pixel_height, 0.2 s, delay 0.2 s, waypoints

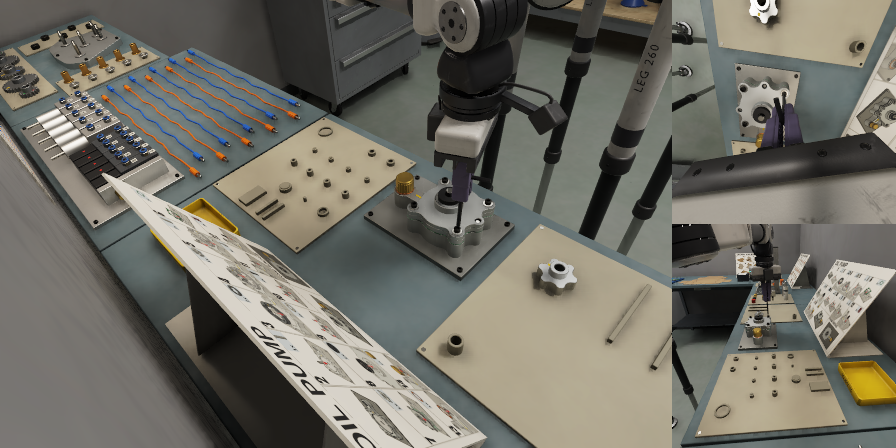R 117 394 434, 0 100 -1, -45 -1 -89, 4. Base. Camera 527, -9 71 70, 99 13 0

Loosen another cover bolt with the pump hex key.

R465185134500513500496 B499500500
